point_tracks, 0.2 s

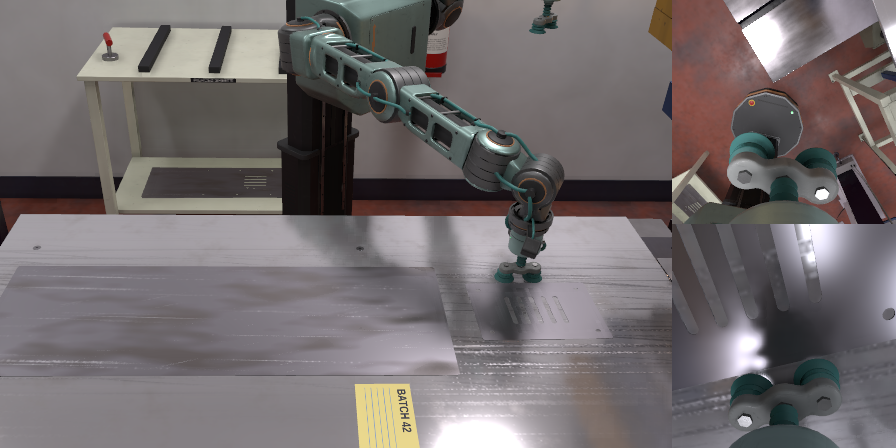R 307 92 1234, -2 84 55, -100 1 -6, 40. L 413 -388 1451, -3 84 53, -68 38 -63, 40. Camera 727, 2 -84 -53
0: (529.0, 217.9, 1.168)
1: (534.3, 277.4, 1.235)
2: (499.4, 277.8, 1.232)
10: (553.9, -34.5, 1.387)
11: (534.9, 31.1, 1.432)
12: (550.2, 24.8, 1.470)

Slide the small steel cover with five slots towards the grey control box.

0: (529.8, 220.3, 1.164)
1: (535.5, 280.5, 1.230)
2: (500.4, 281.0, 1.226)
10: (554.0, -34.4, 1.387)
11: (535.0, 31.2, 1.432)
12: (550.3, 24.9, 1.469)
